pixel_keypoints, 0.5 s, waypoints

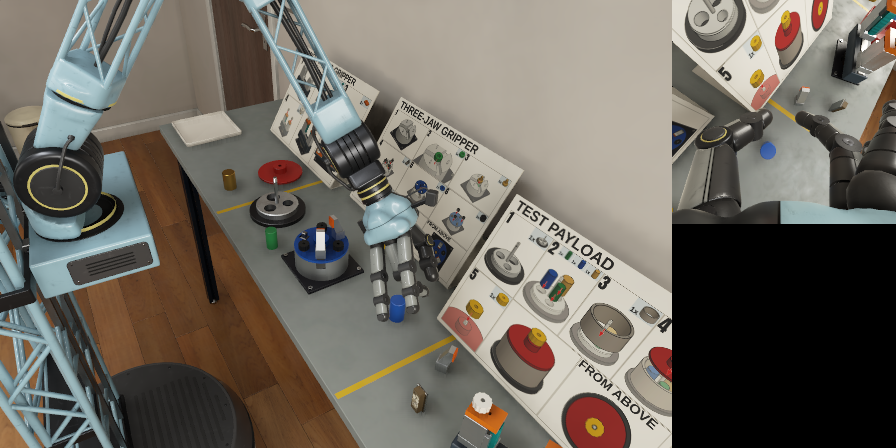R 165 102 919, 50 85 16, -46 42 -78, 30, tips 0 -28 176, 30 124 157, 0 26 178, -30 125 157. Camera 784, 0 -79 -61

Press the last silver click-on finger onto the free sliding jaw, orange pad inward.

R579575486615656458603674466t500500500i500500499m500500500r500501500
